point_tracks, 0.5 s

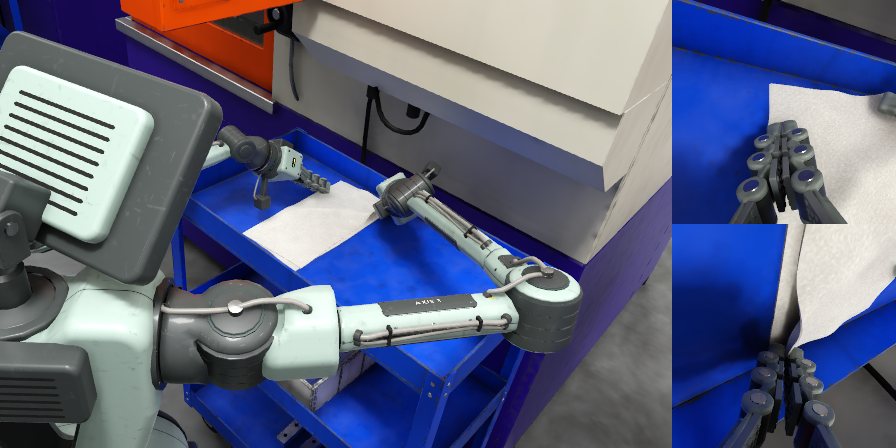R 108 -41 1244, -6 3 100, -50 -87 -1, 2. L -30 -79 1273, 61 26 75, 78 -2 -62, 0. Camera 1450, 10 -80 -60
0: (397.2, 198.8, 1.124)
1: (390.2, 207.3, 1.244)
2: (385.0, 198.2, 1.244)
10: (282.2, 166.2, 1.183)
11: (324.3, 184.9, 1.267)
12: (317.0, 185.5, 1.280)

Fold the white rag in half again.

0: (399.4, 198.2, 1.122)
1: (393.6, 209.9, 1.241)
2: (385.3, 195.5, 1.241)
10: (282.2, 167.1, 1.185)
11: (324.1, 186.0, 1.269)
12: (316.7, 186.6, 1.282)
